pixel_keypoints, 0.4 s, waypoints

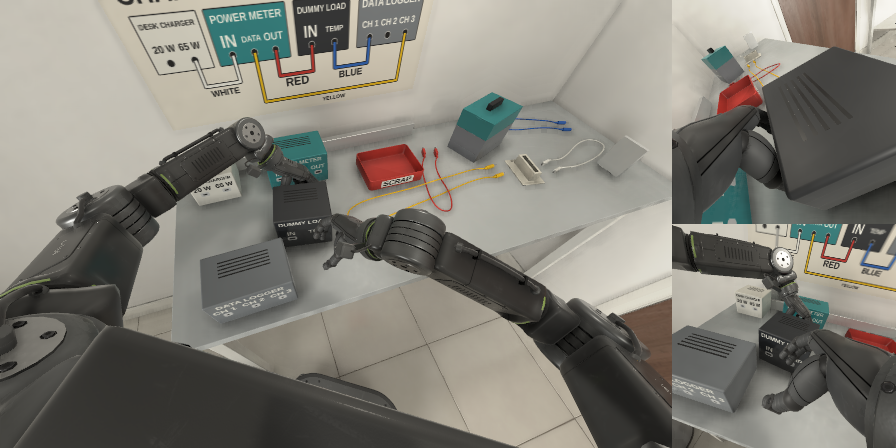R -23 48 498, -51 59 62, -23 -79 56, 53, tips 13 7 105, 20 72 105, 5 72 105, -8 33 55, -18 33 50. L -93 -68 692, 5 76 65, -97 19 -14, 61, tips 11 -3 104, 18 -77 106, 5 -76 105, -8 -34 55, -18 -33 50. Base. Head 14 54. Camera 571, 0 -58 -81

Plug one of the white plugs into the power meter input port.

R523478499491560503483515496t500500500m500500500r500500500l500500499 L458403486448471486481463487t503502501i503501500m500500500l500500500 B500500500
